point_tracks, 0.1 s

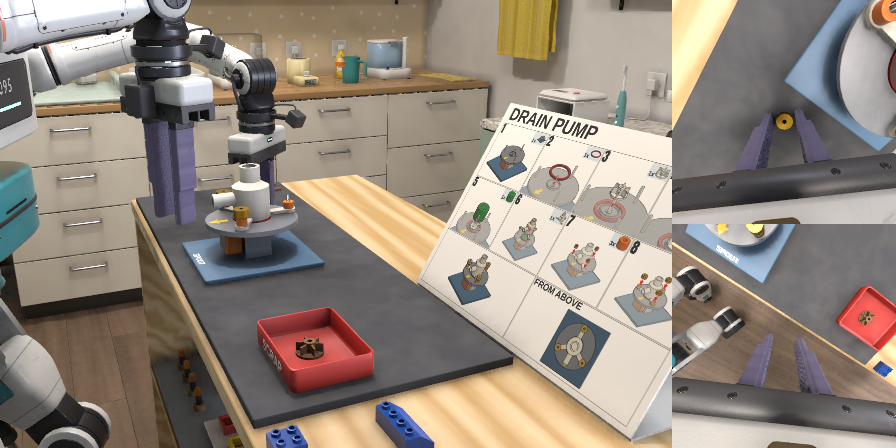R -202 -18 851, 0 95 32, 74 22 -64, 34. L -137 -7 1244, 1 95 32, -38 30 -87, 35. Camera 416, 0 -95 -32
0: (165.9, 113.4, 0.813)
1: (161.4, 204.6, 0.869)
2: (186.6, 213.3, 0.834)
10: (257.4, 155.2, 1.205)
11: (253.0, 223.7, 1.220)
12: (267.3, 214.8, 1.268)

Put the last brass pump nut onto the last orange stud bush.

10: (257.4, 155.2, 1.205)
11: (257.6, 220.8, 1.235)
12: (262.9, 217.6, 1.253)
